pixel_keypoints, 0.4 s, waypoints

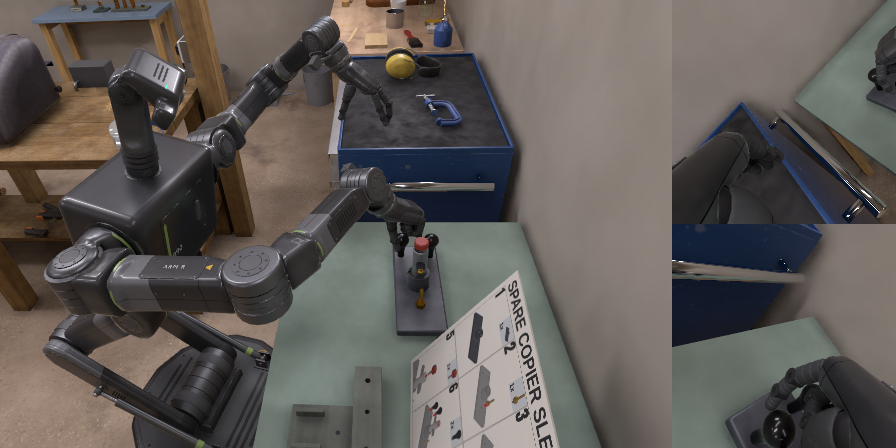R 151 34 1082, 5 77 64, 90 -32 31, 15, tips -3 26 125, 31 66 125, 7 45 69, -10 42 62, -22 41 55. L 70 -270 1196, 5 77 64, -95 -15 26, 96, tips 15 12 123, 21 -106 124, 4 -106 125, -13 -107 122, -28 -104 102. Base. Camera 1617, -6 -77 -64

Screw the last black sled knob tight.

R566458500560523502567519498t514520498i492479494m500500499r500500499l500500500 L525273500505338500548344500 B500499500
